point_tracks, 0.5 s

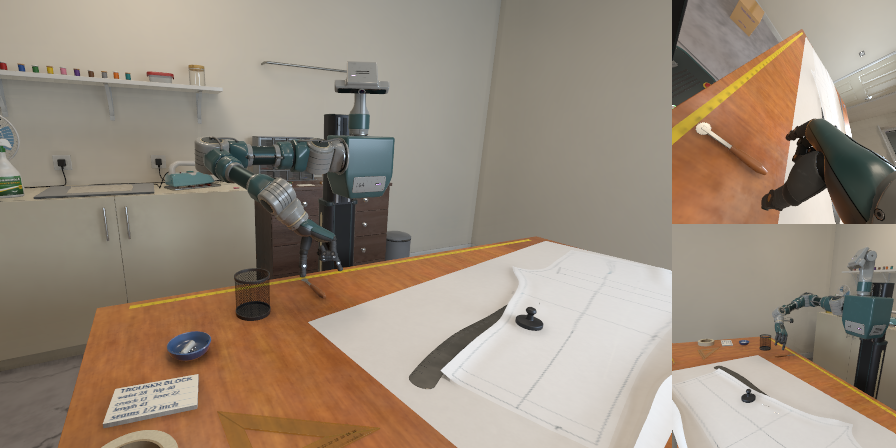R -39 119 930, 9 100 1, 90 -9 43, 61, tips 15 -3 125, 15 101 125, 6 44 75, -10 40 66, -21 39 59. Camera 1182, 3 -97 -25
0: (316.1, 222.7, 0.928)
1: (305.7, 270.6, 0.913)
2: (334.2, 266.2, 0.947)
3: (0.015, -0.003, 0.125)
4: (0.015, 0.101, 0.125)
5: (0.006, 0.044, 0.075)
6: (-0.010, 0.040, 0.066)
7: (-0.021, 0.039, 0.059)

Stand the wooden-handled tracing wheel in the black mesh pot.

0: (313.6, 235.3, 0.941)
1: (309.4, 281.8, 0.932)
2: (325.7, 279.1, 0.953)
3: (0.015, 0.020, 0.124)
4: (0.015, 0.077, 0.125)
6: (-0.010, 0.040, 0.065)
7: (-0.022, 0.039, 0.059)
